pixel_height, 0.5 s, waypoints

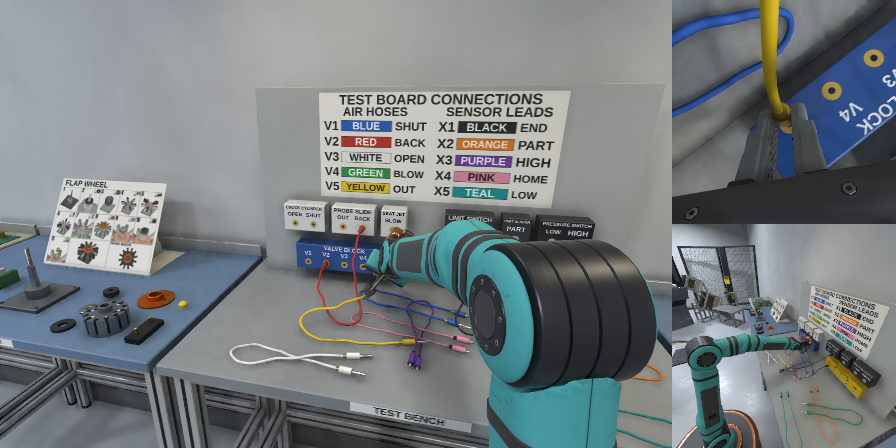R 118 495 1006, -10 57 81, -87 -45 21, 13. Base. Camera 563, 0 33 95, 100 1 0

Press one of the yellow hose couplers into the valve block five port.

R381271068500500500487
